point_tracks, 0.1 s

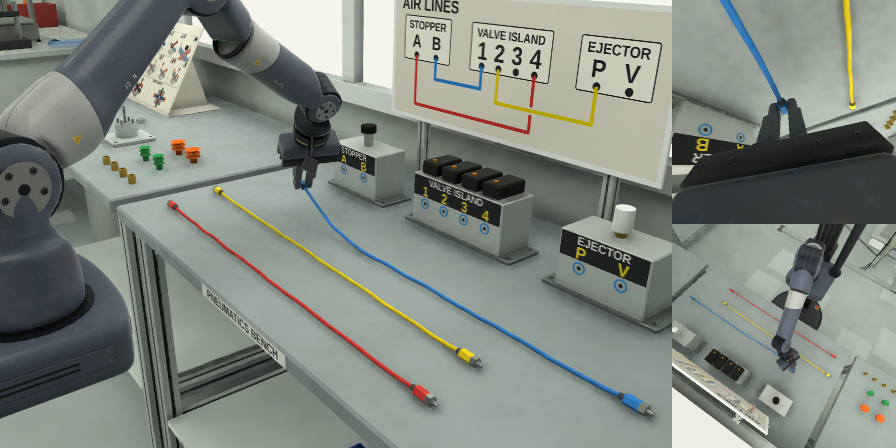R -67 -86 1347, -15 62 77, -95 12 -29, 14. Base. Camera 505, -1 -92 -39
0: (309.2, 138.1, 1.254)
1: (309.9, 179.5, 1.352)
2: (293.8, 181.3, 1.342)
base: (0.000, 0.000, 0.000)

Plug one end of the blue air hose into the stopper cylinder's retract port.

0: (310.2, 134.6, 1.251)
1: (311.9, 176.7, 1.347)
2: (302.1, 177.2, 1.344)
